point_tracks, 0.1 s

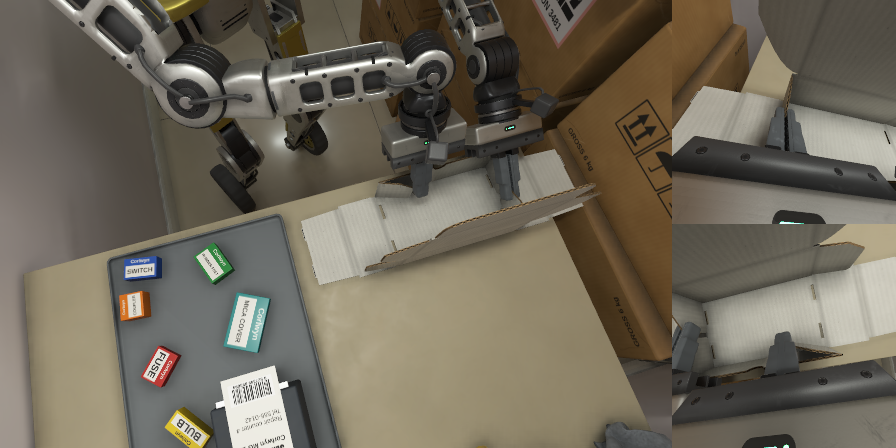R 138 -59 623, 13 67 73, -96 28 -9, 0. L 291 -54 640, 25 93 26, -96 28 -9, 2. Base. Camera 642, 1 -27 -96
0: (422.4, 123.3, 0.536)
1: (425.3, 185.2, 0.624)
2: (413.8, 188.5, 0.622)
10: (498.9, 118.7, 0.608)
11: (502.4, 192.5, 0.639)
12: (514.7, 188.9, 0.641)
base: (0.000, 0.000, 0.000)

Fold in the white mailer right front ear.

0: (426.4, 110.2, 0.505)
1: (432.5, 182.3, 0.583)
2: (420.2, 185.8, 0.582)
10: (498.8, 119.4, 0.609)
11: (503.1, 192.8, 0.640)
12: (514.0, 189.5, 0.642)
